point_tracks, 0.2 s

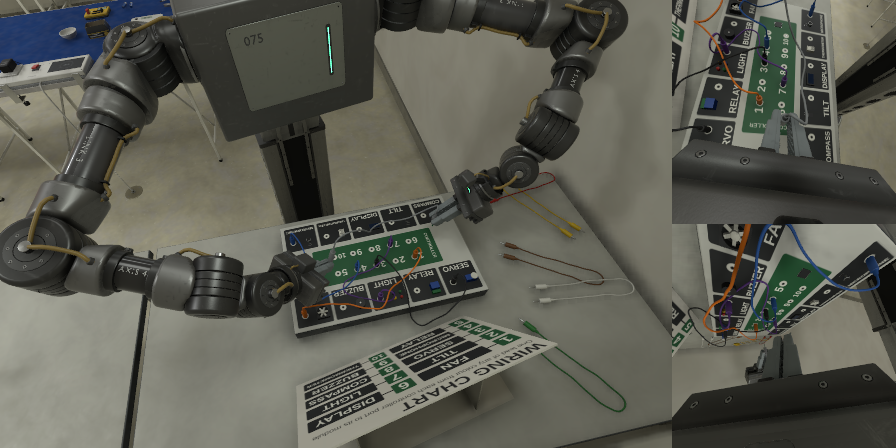R -21 90 749, 54 -14 83, -76 -51 41, 2. L 242 -15 837, -63 49 60, -10 -82 57, 11. Base. Camera 831, -6 -57 -82
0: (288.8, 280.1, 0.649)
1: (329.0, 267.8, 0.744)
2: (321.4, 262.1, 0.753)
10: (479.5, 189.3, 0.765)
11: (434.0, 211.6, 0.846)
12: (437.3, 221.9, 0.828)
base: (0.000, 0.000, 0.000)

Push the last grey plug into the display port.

0: (288.8, 280.1, 0.649)
1: (328.6, 267.6, 0.744)
2: (321.7, 262.4, 0.753)
10: (468.4, 191.9, 0.768)
11: (424.6, 215.6, 0.846)
12: (426.6, 222.3, 0.834)
